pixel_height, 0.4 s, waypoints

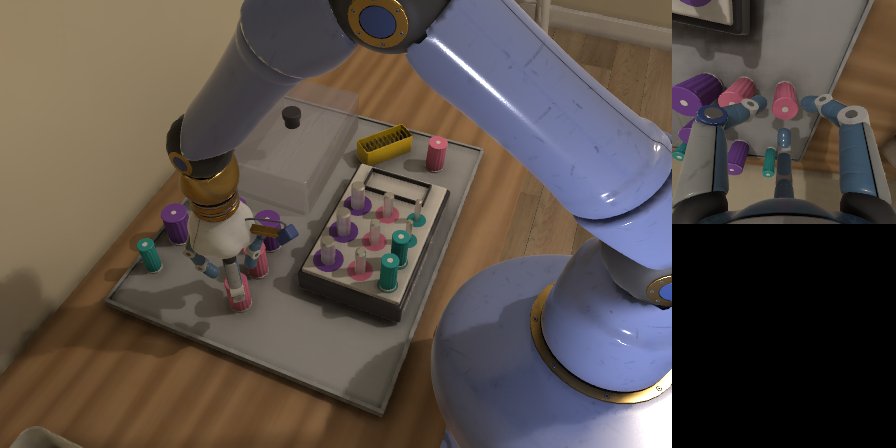R -154 690 477, 0 100 0, -68 0 -73, 45, tips 0 -31 147, 26 16 147, -26 15 146. Base. Camera 780, -1 77 64, 100 1 0

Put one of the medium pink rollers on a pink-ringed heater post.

R234281071501500500501t500500500i500500500m500500500 B500500500
